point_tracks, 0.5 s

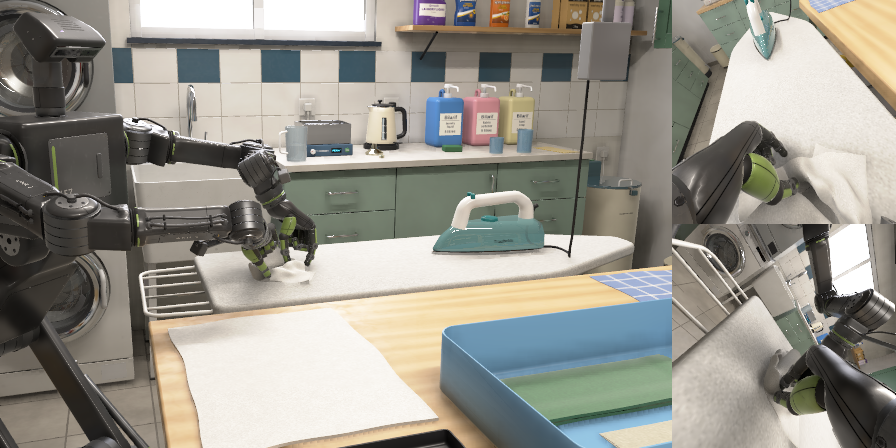R -151 96 1429, 29 76 57, -27 -51 82, 0, tips 14 38 125, 17 51 126, 6 45 63, -10 43 56, -22 42 51. L -86 80 1523, -2 99 -11, -85 -8 -53, 20, tips 15 -22 125, 15 -71 126, 6 -44 74, -10 -40 66, -21 -39 60. Camera 462, 1 -97 -24
0: (242.9, 225.2, 1.360)
1: (264.8, 271.0, 1.421)
2: (263.1, 265.6, 1.437)
3: (0.014, 0.038, 0.125)
4: (0.017, 0.051, 0.126)
5: (0.006, 0.045, 0.063)
6: (-0.010, 0.043, 0.056)
7: (-0.022, 0.042, 0.051)
10: (298.4, 205.9, 1.537)
11: (289.0, 258.0, 1.513)
12: (304.6, 258.9, 1.534)
13: (0.015, -0.022, 0.125)
14: (0.015, -0.071, 0.126)
15: (0.006, -0.044, 0.074)
16: (-0.010, -0.040, 0.066)
17: (-0.021, -0.039, 0.060)

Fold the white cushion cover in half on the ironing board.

0: (243.0, 225.2, 1.360)
1: (264.9, 271.1, 1.421)
2: (263.2, 265.7, 1.437)
3: (0.017, 0.063, 0.116)
4: (0.021, 0.029, 0.116)
5: (0.006, 0.044, 0.063)
7: (-0.021, 0.041, 0.051)
10: (300.9, 207.0, 1.533)
11: (290.0, 258.8, 1.513)
12: (302.2, 260.2, 1.526)
13: (0.016, -0.031, 0.123)
14: (0.016, -0.062, 0.124)
15: (0.006, -0.043, 0.072)
16: (-0.010, -0.040, 0.064)
17: (-0.021, -0.039, 0.058)
